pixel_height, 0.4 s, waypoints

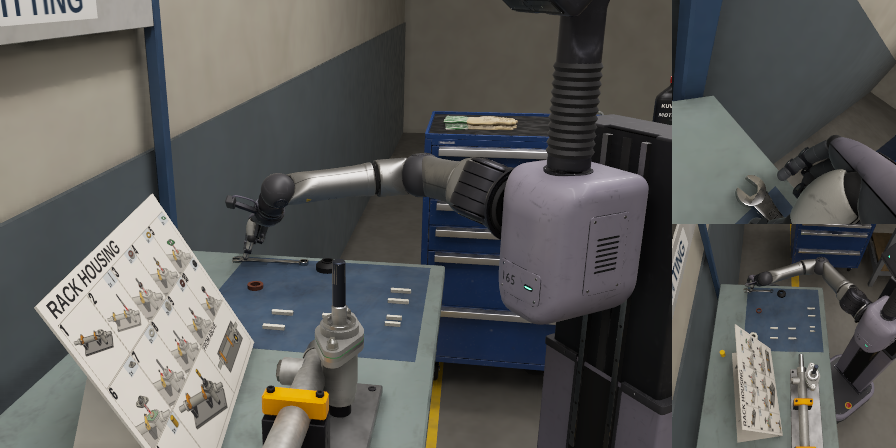R -201 547 1470, -34 94 -4, -10 0 99, 27, tips 13 12 105, 13 67 106, 6 37 63, -8 33 55. Base. Camera 572, 0 31 95, 100 1 0

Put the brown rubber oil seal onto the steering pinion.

R251261035495459513499t500499500i500501500m500499499r500500500 B500500500
